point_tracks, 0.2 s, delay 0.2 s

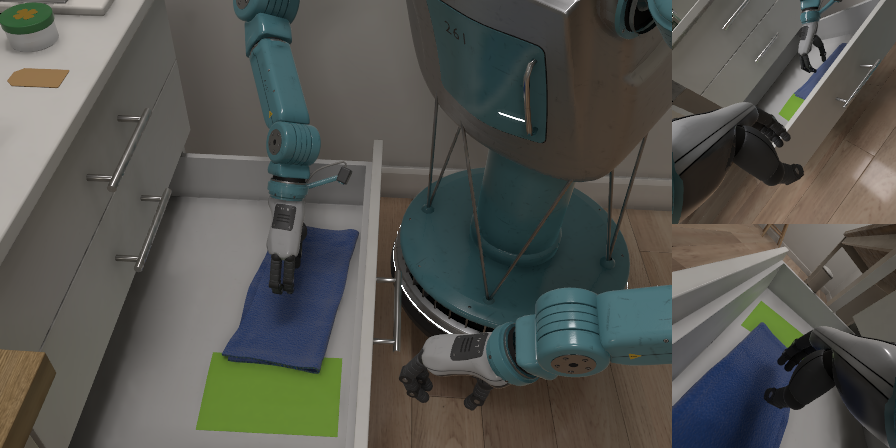R -76 85 1130, 1 71 71, -23 69 -69, 41, tips 15 19 124, 21 74 126, 4 74 125. L 138 209 824, 1 71 71, 94 23 -25, 41, tips 15 -19 124, 21 -74 125, 4 -75 125. Camera 1227, -1 -71 -71
0: (285.9, 222.8, 1.045)
1: (295.0, 260.1, 1.151)
2: (285.1, 286.7, 1.109)
3: (0.015, 0.019, 0.124)
4: (0.021, 0.074, 0.126)
5: (0.004, 0.074, 0.125)
10: (458.6, 335.2, 0.740)
11: (471.3, 400.1, 0.817)
12: (423.0, 385.4, 0.832)
13: (0.015, -0.019, 0.124)
14: (0.021, -0.074, 0.125)
15: (0.004, -0.075, 0.125)

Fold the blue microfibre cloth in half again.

0: (274.5, 265.0, 1.008)
1: (284.6, 301.0, 1.112)
2: (274.3, 329.7, 1.069)
3: (0.015, 0.018, 0.124)
4: (0.021, 0.075, 0.126)
10: (458.7, 335.1, 0.740)
11: (471.5, 400.1, 0.817)
12: (423.0, 385.3, 0.832)
15: (0.005, -0.075, 0.125)
